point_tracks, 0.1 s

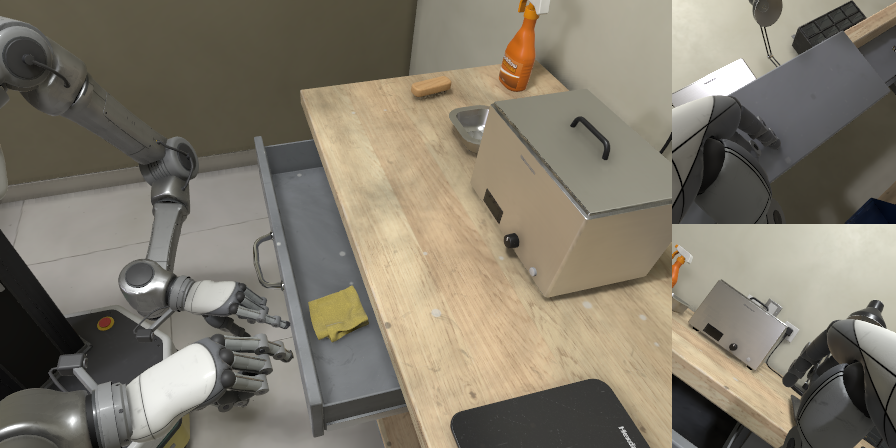R -90 179 571, 61 31 72, 68 -68 -28, 43, tips 12 10 134, 16 91 136, 7 48 80, -11 43 71. L -134 197 888, 71 58 40, -68 40 62, 73, tips 9 10 133, 17 -111 135, 7 -47 80, -11 -43 71. Camera 1494, 0 -69 -72
0: (170.9, 364.7, 0.484)
1: (241.7, 390.6, 0.580)
2: (275.7, 359.2, 0.562)
3: (0.012, 0.010, 0.134)
4: (0.016, 0.091, 0.136)
5: (0.007, 0.048, 0.080)
6: (-0.011, 0.043, 0.071)
10: (208.5, 296.6, 0.840)
11: (247.4, 337.3, 0.916)
12: (277.1, 323.8, 0.859)
13: (0.009, 0.010, 0.133)
14: (0.017, -0.111, 0.135)
15: (0.007, -0.047, 0.080)
16: (-0.011, -0.043, 0.071)

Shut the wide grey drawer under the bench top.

0: (171.0, 364.6, 0.484)
1: (241.8, 390.5, 0.580)
2: (275.7, 359.2, 0.562)
3: (0.013, 0.010, 0.134)
4: (0.017, 0.091, 0.136)
5: (0.007, 0.047, 0.080)
6: (-0.011, 0.044, 0.071)
10: (228.6, 292.5, 0.845)
11: (265.3, 333.4, 0.922)
12: (296.5, 319.6, 0.865)
14: (0.016, -0.113, 0.135)
15: (0.007, -0.046, 0.080)
16: (-0.011, -0.044, 0.070)
